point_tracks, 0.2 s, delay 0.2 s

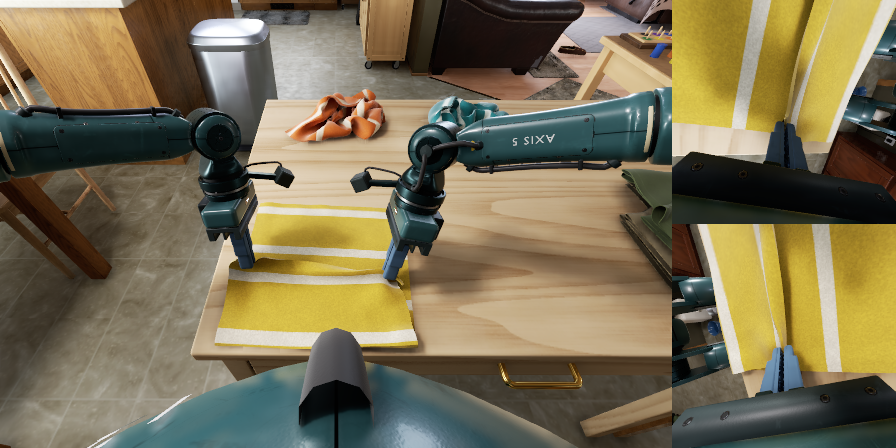R 89 74 526, -21 84 49, 0 -50 86, 3. L -148 58 536, 8 86 50, 0 51 -86, 3. Base. Head 0 48. Camera 1282, 0 -67 -74
0: (413.7, 204.5, 0.467)
1: (390.5, 273.2, 0.516)
2: (388.4, 264.2, 0.536)
10: (227.7, 192.7, 0.475)
11: (244.1, 262.3, 0.526)
12: (247.5, 254.1, 0.546)
base: (0.000, 0.000, 0.000)
head: (0.001, 0.837)

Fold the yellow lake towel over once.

0: (410.1, 203.2, 0.494)
1: (389.1, 269.7, 0.539)
2: (387.5, 262.9, 0.557)
10: (234.0, 192.5, 0.503)
11: (248.5, 259.6, 0.550)
12: (251.3, 253.1, 0.568)
head: (0.002, 0.837)
